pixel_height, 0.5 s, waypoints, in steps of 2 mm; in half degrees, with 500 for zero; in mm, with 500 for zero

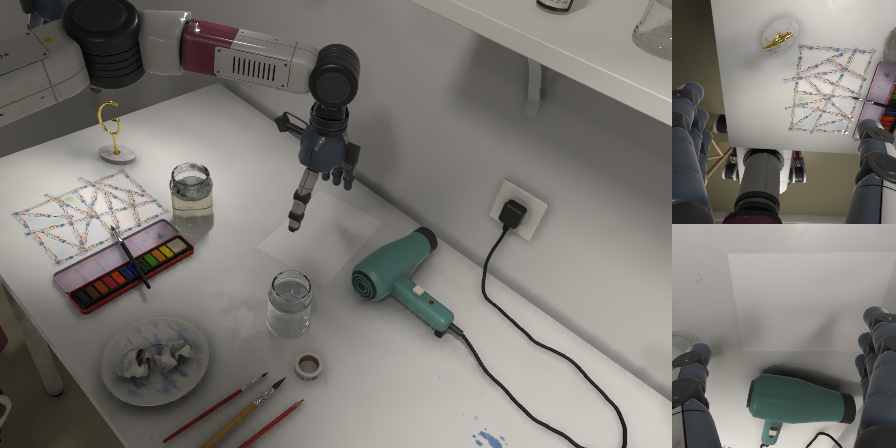R 47 630 728, -1 100 -2, 48 2 88, 126, tips 0 -74 145, 23 73 147, 0 73 147, -23 73 146. L -388 509 876, 0 100 0, 72 0 -70, 126, tips 0 76 145, 23 -74 147, 0 -74 147, -23 -74 147. Camera 1481, 9 68 73, 99 -13 0

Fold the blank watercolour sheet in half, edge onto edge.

R326207403502507499500t500499500i500499500m500501500r500500500 L070063486500500500500
